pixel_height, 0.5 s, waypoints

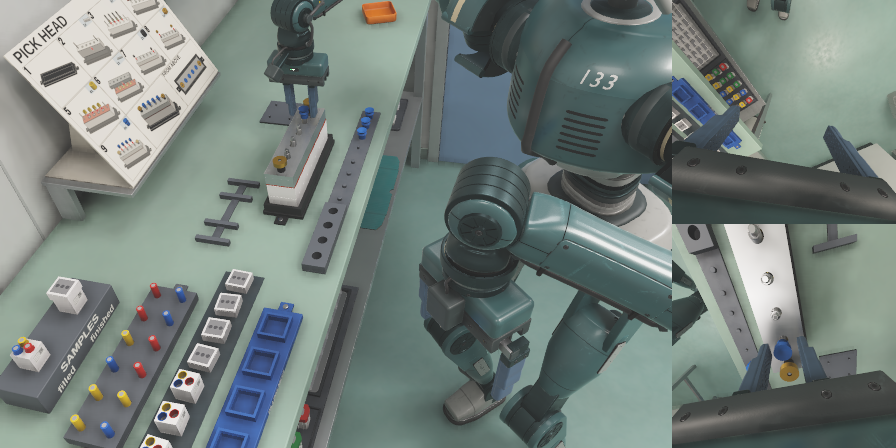R -107 702 1044, 0 100 1, -97 0 24, 34. L 107 557 368, 0 100 0, 51 0 -86, 110. Base. Camera 822, -4 70 71, 100 6 0

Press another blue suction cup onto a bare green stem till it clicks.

R310095144500500500503 L463344265 B500500500
